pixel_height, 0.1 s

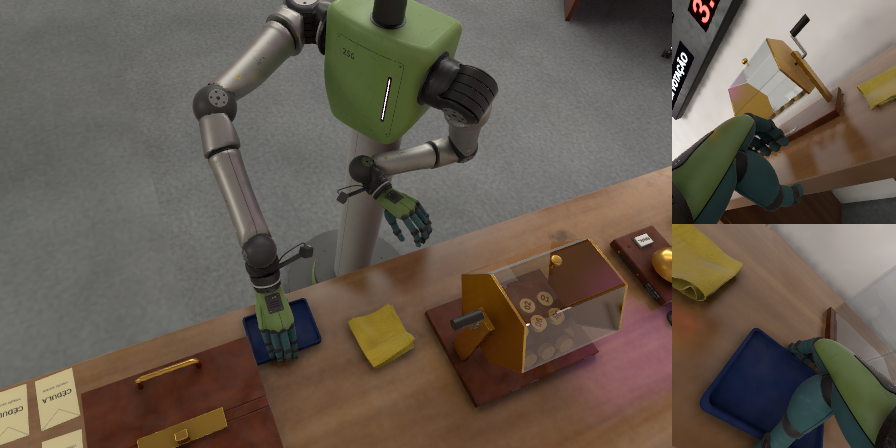R -56 1085 439, -1 100 -4, 37 -3 -93, 96, tips 15 -21 119, 23 115 120, 4 111 123, -12 111 119, -28 104 102. L 260 1049 683, 44 76 -47, -51 65 57, 54, tips 15 -12 124, 21 -81 125, 4 -81 125, -13 -82 122, -28 -84 110. Camera 1094, 5 82 57, 100 -6 0

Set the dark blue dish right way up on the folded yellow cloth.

R282330004500500500500t500503501i501501499m500497501r500498501l500500500 L409238045t500500500m500499500r500500500
